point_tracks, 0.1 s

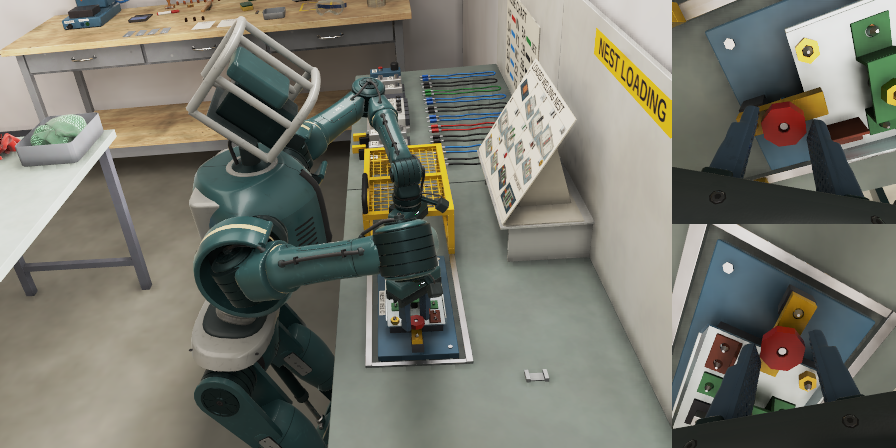R 167 200 1381, 10 84 53, -79 39 -47, 42. L 181 59 1604, 10 85 52, -57 48 -67, 42. Base. Camera 986, -11 -84 -52
0: (412.3, 272.0, 1.318)
1: (425.1, 311.3, 1.395)
2: (403.6, 324.6, 1.366)
10: (406.8, 204.8, 1.542)
11: (402.8, 253.4, 1.584)
12: (415.2, 240.7, 1.625)
base: (0.000, 0.000, 0.000)

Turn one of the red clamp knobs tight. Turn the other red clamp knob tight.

0: (412.1, 272.3, 1.317)
1: (418.9, 309.0, 1.404)
2: (409.0, 327.2, 1.358)
10: (406.7, 204.8, 1.542)
11: (408.6, 254.2, 1.579)
12: (409.5, 240.0, 1.630)
